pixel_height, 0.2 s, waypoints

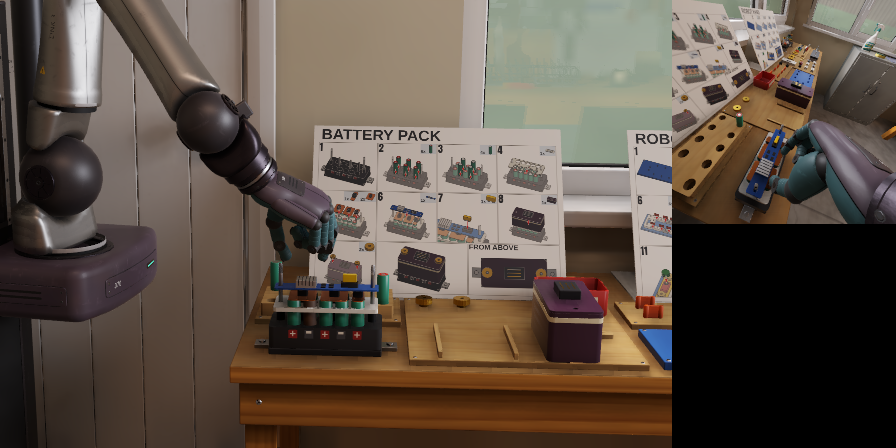R -38 340 1337, 2 93 37, 100 0 -3, 21, tips 15 22 124, 15 71 125, 6 43 74, -10 40 66, -22 39 60. Base. Camera 475, 0 22 98, 100 -1 0

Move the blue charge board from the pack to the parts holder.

R304264114t500500500i500500500m500500501r500499500l500499500 B500500500
